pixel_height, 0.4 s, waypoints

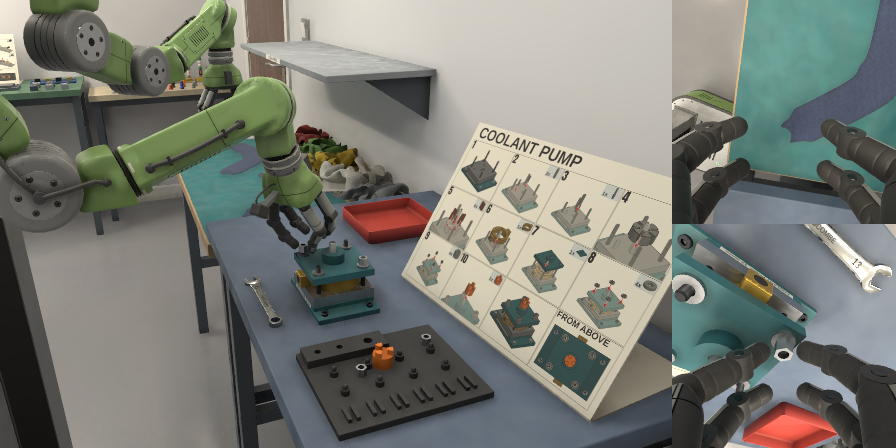R -52 385 886, 20 93 31, -85 0 53, 19, tips 19 -17 146, 18 18 147, -18 18 146, -18 -17 146. L -280 311 1434, 0 100 0, 86 0 51, 55, tips 19 35 146, 18 -36 146, -18 -35 147, -18 35 146. Base. Camera 481, 0 38 93, 100 1 0

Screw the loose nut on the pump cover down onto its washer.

R300235097500394500501i500500500m500499500r500500500 L225123170t500500500i500499500m500500500r500500500 B500500500
